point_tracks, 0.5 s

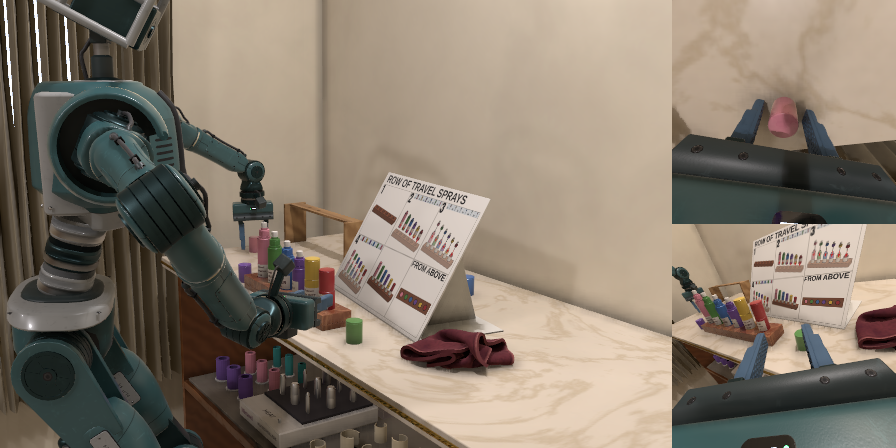R -40 130 1317, 46 -9 88, 89 8 -45, 45. L -230 57 2133, 2 98 20, -99 5 -15, 51. Base. Camera 497, 0 -98 -20
0: (275.7, 311.2, 1.211)
1: (295.7, 295.4, 1.332)
2: (328.7, 300.2, 1.302)
10: (251.5, 201.4, 2.109)
11: (240.7, 244.2, 2.128)
12: (266.1, 242.7, 2.138)
base: (0.000, 0.000, 0.000)

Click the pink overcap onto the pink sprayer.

10: (251.5, 201.3, 2.109)
11: (249.9, 243.5, 2.132)
12: (257.1, 243.1, 2.135)
